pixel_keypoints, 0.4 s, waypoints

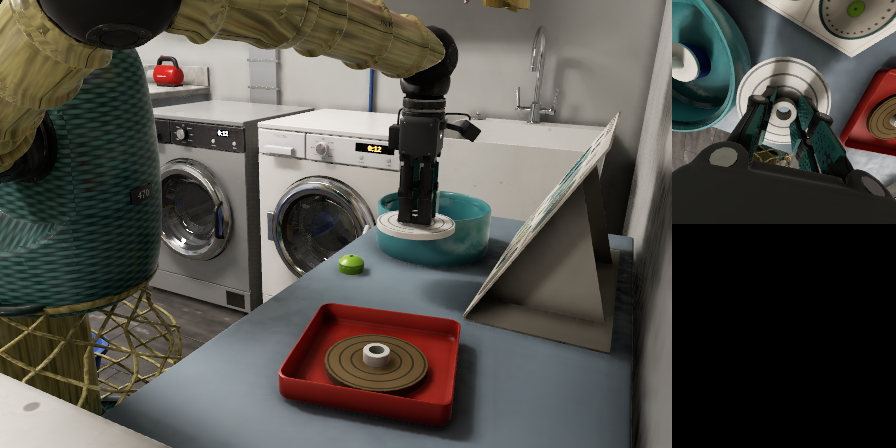R 129 -24 879, -1 95 32, -32 30 -90, 29. Camera 379, 2 -95 -32

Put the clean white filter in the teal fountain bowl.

R587317590585419579580426594
